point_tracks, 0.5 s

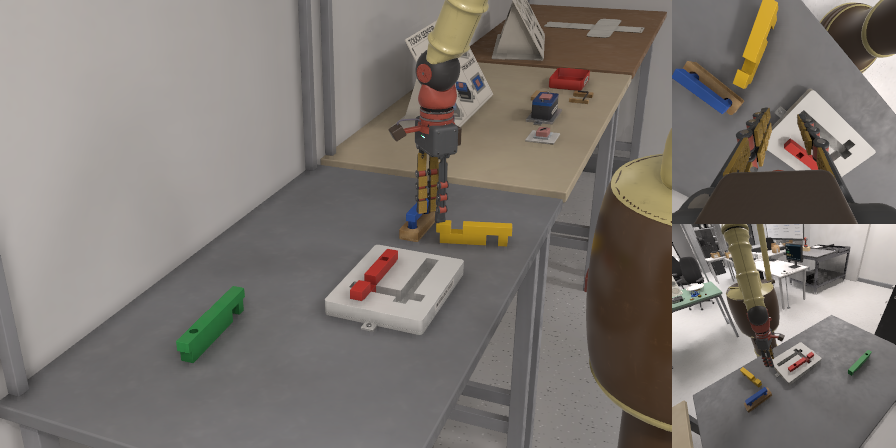R 194 -33 1696, 2 91 41, 34 38 -86, 44. Base. Camera 811, -3 -91 -42
0: (434.6, 148.9, 1.647)
1: (426.1, 200.4, 1.724)
2: (440.0, 212.1, 1.669)
base: (0.000, 0.000, 0.000)

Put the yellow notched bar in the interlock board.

0: (457.0, 143.6, 1.689)
1: (452.6, 193.6, 1.768)
2: (457.4, 205.8, 1.711)
